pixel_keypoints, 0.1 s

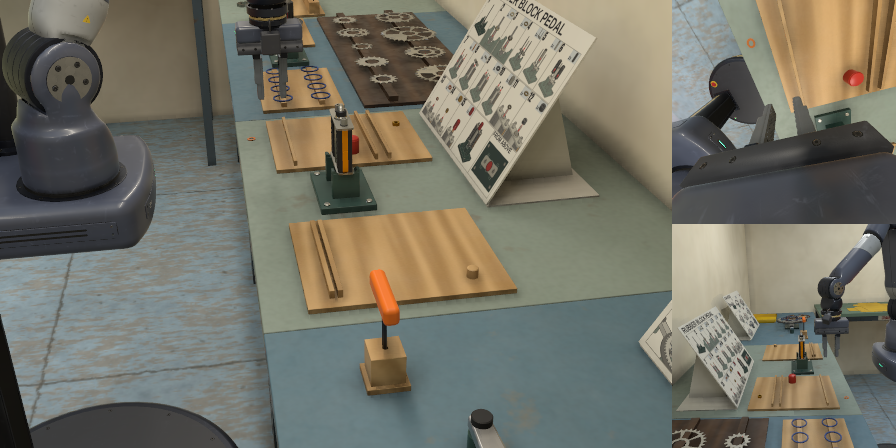R -113 -234 1460, 2 88 47, 99 -9 13, 27. Base. Camera 1456, -2 -88 -47

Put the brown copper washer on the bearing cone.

R422208527413308526439305526 B500500500
